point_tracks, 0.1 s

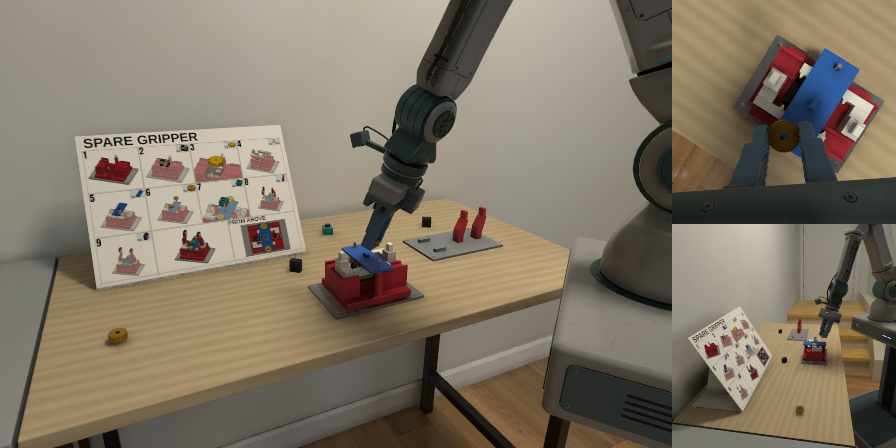R 63 24 770, -30 83 47, 47 -30 83, 25. Base. Camera 415, 1 -94 -34
0: (398.5, 174.9, 0.713)
1: (366.9, 241.8, 0.751)
2: (377.5, 233.0, 0.789)
base: (0.000, 0.000, 0.000)

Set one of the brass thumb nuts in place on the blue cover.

0: (405.0, 181.9, 0.716)
1: (376.4, 245.7, 0.764)
2: (381.0, 241.6, 0.781)
